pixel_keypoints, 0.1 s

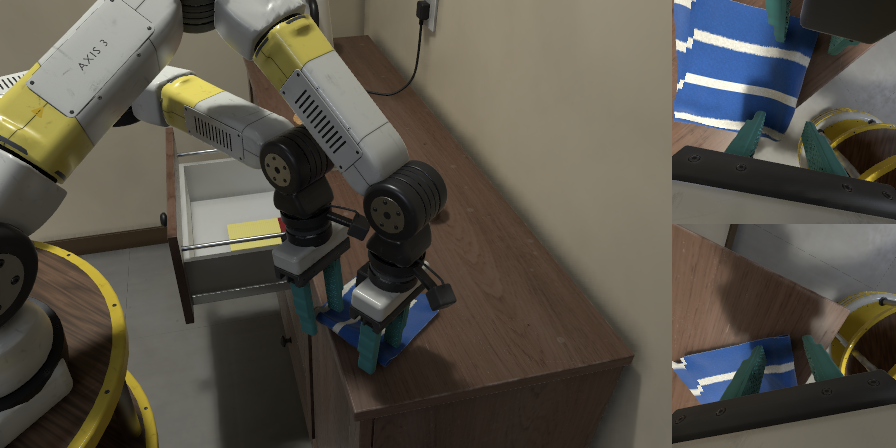R 63 177 833, -6 78 62, -63 45 -63, 51. L -21 136 892, 11 84 53, -63 47 -62, 51. Camera 884, 0 -80 -60

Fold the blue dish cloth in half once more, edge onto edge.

R554595502558663502529707502 L475536500470653500500614500
